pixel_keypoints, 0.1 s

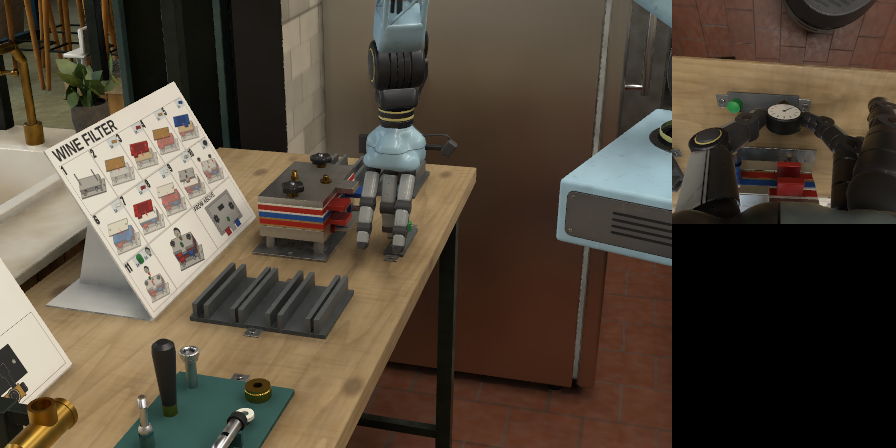R 106 -8 1606, 3 92 39, -29 38 -88, 42, tips 0 -34 175, 30 113 167, 0 32 177, -30 113 166. Camera 684, -2 -92 -39

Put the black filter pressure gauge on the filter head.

R559395500562484496556499504t500532488i500492505m500455479r500492505
